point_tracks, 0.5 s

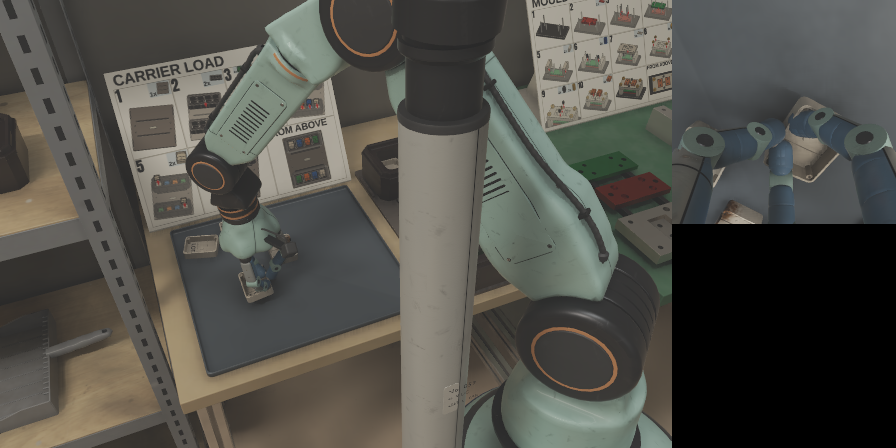R -118 86 962, 16 70 70, -92 36 -15, 8, tips 0 -8 144, 13 5 147, -13 5 146. Base. Camera 744, -2 -75 -67
0: (245.5, 224.5, 0.879)
1: (272.5, 271.5, 0.964)
2: (257.0, 277.5, 0.960)
3: (0.000, -0.008, 0.144)
4: (0.013, 0.005, 0.147)
5: (-0.013, 0.005, 0.146)
base: (0.000, 0.000, 0.000)

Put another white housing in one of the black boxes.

0: (245.2, 217.0, 0.870)
1: (274.3, 264.3, 0.957)
2: (255.2, 271.8, 0.952)
3: (0.000, 0.008, 0.134)
4: (-0.014, -0.008, 0.128)
5: (0.014, -0.007, 0.127)
